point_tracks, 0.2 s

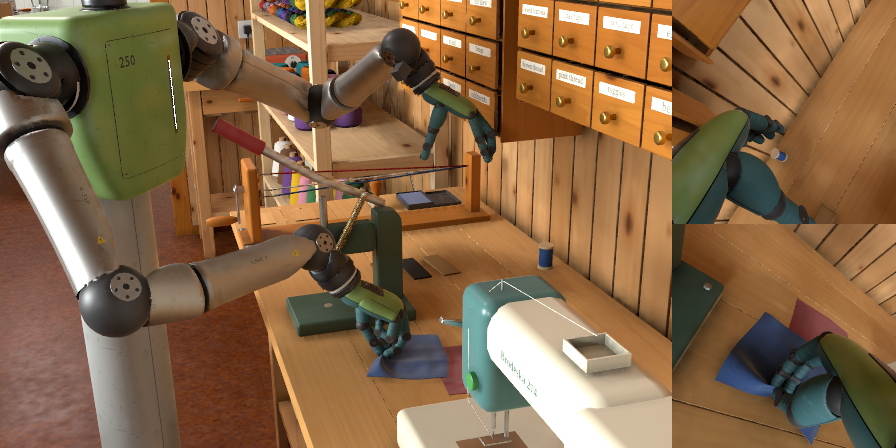R 77 208 1369, 5 94 33, 100 -6 2, 0, tips 16 44 121, 23 56 124, 6 55 123, -10 43 56, -22 42 51. L 224 -129 1535, 4 94 33, -96 -5 26, 96, tips 15 12 123, 21 -106 124, 4 -106 125, -13 -107 122, -28 -104 102. Camera 663, -4 -94 -33
0: (378.7, 282.0, 1.330)
1: (375.3, 348.7, 1.369)
2: (387.3, 347.9, 1.370)
3: (0.016, 0.044, 0.121)
4: (0.023, 0.056, 0.124)
5: (0.006, 0.055, 0.123)
6: (-0.010, 0.043, 0.056)
7: (-0.022, 0.042, 0.051)
10: (455.5, 89.7, 1.496)
11: (424.3, 153.0, 1.550)
12: (486.6, 154.6, 1.520)
13: (0.015, 0.012, 0.123)
14: (0.021, -0.106, 0.124)
15: (0.004, -0.106, 0.125)
16: (-0.013, -0.107, 0.122)
17: (-0.028, -0.104, 0.102)

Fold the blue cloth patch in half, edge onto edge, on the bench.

0: (369.6, 281.4, 1.328)
1: (366.0, 348.2, 1.368)
2: (378.0, 347.5, 1.368)
3: (0.017, 0.056, 0.116)
4: (0.022, 0.049, 0.122)
5: (0.006, 0.050, 0.121)
6: (-0.010, 0.044, 0.056)
7: (-0.021, 0.041, 0.052)
10: (455.5, 89.6, 1.496)
11: (424.3, 153.0, 1.550)
12: (486.7, 154.6, 1.520)
